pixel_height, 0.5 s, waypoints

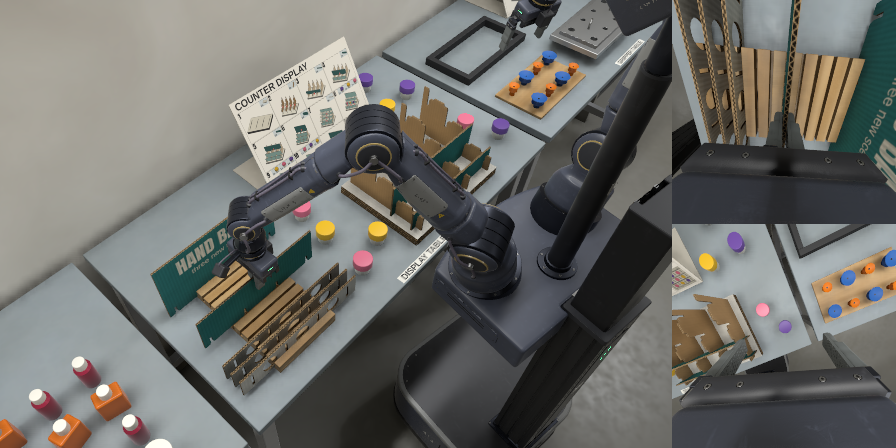R 487 854 1316, -10 98 17, 87 0 49, 110. L -177 1075 702, 0 100 0, -74 0 68, 4. Base. Camera 1183, 0 78 63, 100 0 0

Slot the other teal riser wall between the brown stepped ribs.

R521038329500500500500 L270242202500500500496
